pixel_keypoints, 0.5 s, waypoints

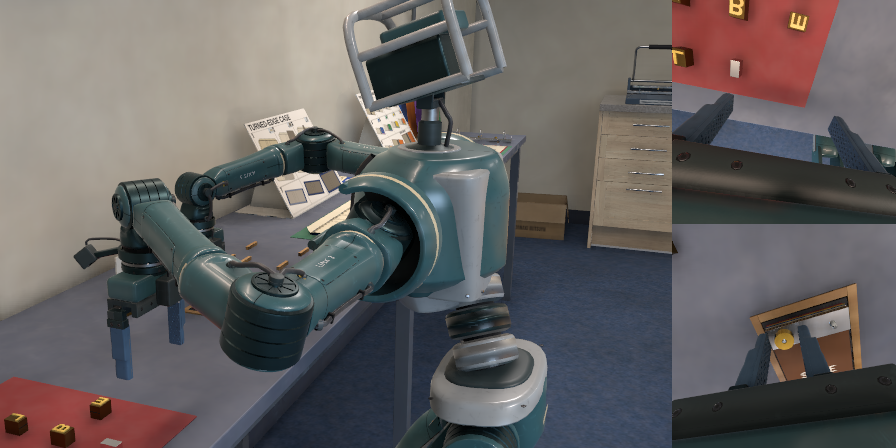R -266 135 1506, 1 97 26, 44 -24 86, 32. L -252 175 1041, -1 96 26, 38 -24 89, 109. Base. Camera 557, 0 -97 -26

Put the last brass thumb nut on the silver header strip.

R365492502360586501377573504 L311565500 B500500500
